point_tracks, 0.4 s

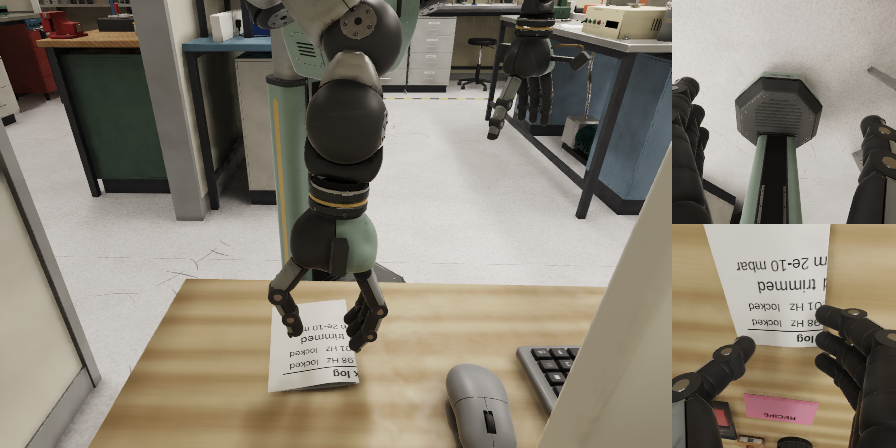R -13 116 499, -10 90 41, 99 5 13, 50, tips 0 -33 145, 23 34 147, 0 34 147, -23 34 147. L 331 -188 796, 1 87 49, -74 34 -59, 126, tips 0 76 145, 23 -74 147, 0 -74 147, -23 -74 147. Camera 1149, -1 -87 -49
0: (333.7, 230.2, 0.449)
1: (293.3, 322.9, 0.494)
2: (353.2, 324.0, 0.503)
3: (0.000, -0.033, 0.145)
4: (0.023, 0.034, 0.147)
5: (0.000, 0.034, 0.147)
6: (-0.023, 0.034, 0.147)
10: (528.1, 52.1, 0.737)
11: (493.7, 129.7, 0.753)
12: (532.6, 113.9, 0.839)
13: (0.000, 0.076, 0.145)
14: (0.023, -0.074, 0.147)
15: (0.000, -0.074, 0.147)
16: (-0.023, -0.074, 0.147)

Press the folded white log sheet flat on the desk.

0: (315.6, 156.6, 0.480)
1: (283.8, 257.3, 0.514)
2: (348.3, 255.6, 0.521)
3: (0.000, -0.038, 0.145)
4: (0.023, 0.036, 0.147)
5: (0.000, 0.036, 0.147)
6: (-0.023, 0.036, 0.147)
10: (528.0, 52.1, 0.737)
11: (493.6, 129.7, 0.753)
12: (532.5, 114.0, 0.839)
